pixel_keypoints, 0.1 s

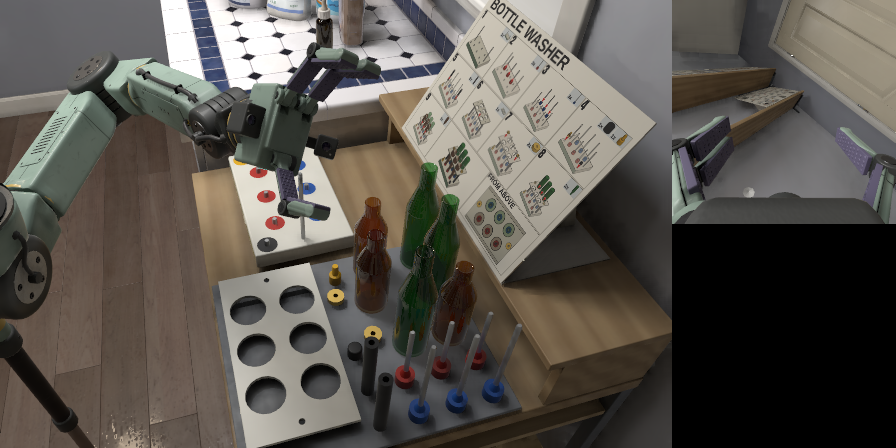R 5 -74 479, 57 20 -80, -26 96 6, 120. Base. Camera 1582, 1 -71 -70

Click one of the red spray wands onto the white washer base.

R438363514538297532478511539 B500500500
